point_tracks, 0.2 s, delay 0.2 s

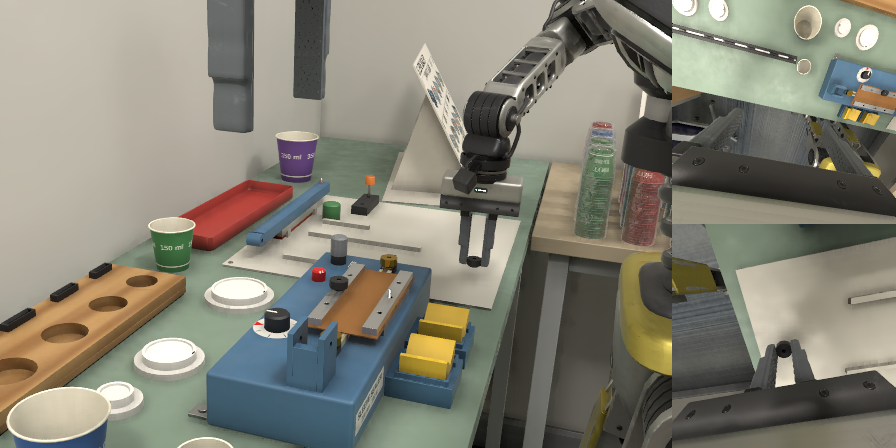R 204 47 1151, -5 95 32, -97 -12 23, 20. L -37 -80 477, -4 95 32, 31 -29 90, 110. Base. Camera 1261, 4 -95 -32
0: (482.4, 175.8, 1.112)
1: (487.6, 256.6, 1.146)
2: (460.0, 253.0, 1.155)
10: (278.2, -122.5, 0.438)
11: (310.9, 78.6, 0.536)
12: (228.7, 109.5, 0.418)
base: (0.000, 0.000, 0.000)

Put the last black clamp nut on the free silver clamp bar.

0: (460.8, 136.5, 1.066)
1: (460.5, 221.1, 1.102)
2: (446.1, 219.3, 1.107)
10: (278.2, -122.4, 0.438)
11: (310.8, 78.6, 0.536)
12: (228.7, 109.6, 0.418)
